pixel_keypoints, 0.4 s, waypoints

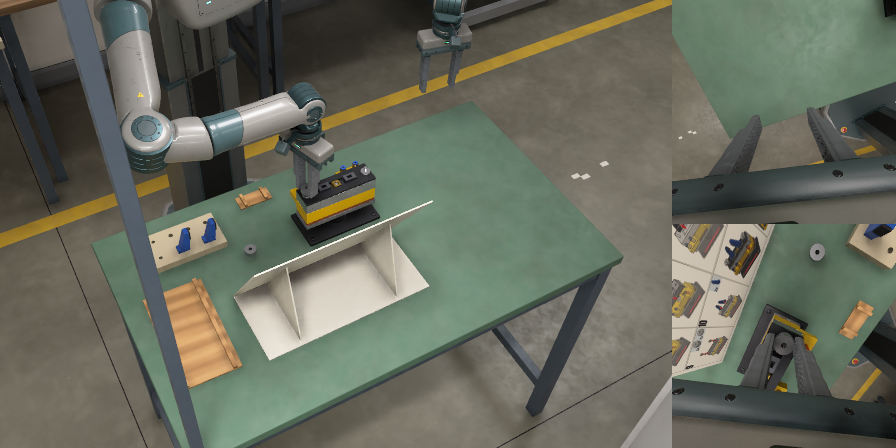R -68 -87 1831, -2 64 77, -72 -54 43, 29. L 263 -364 2030, -2 64 77, -96 21 -20, 68. Base. Camera 1506, 2 -64 -77

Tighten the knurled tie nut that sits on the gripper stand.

R469390500478454499461435502 L605235500 B500500500
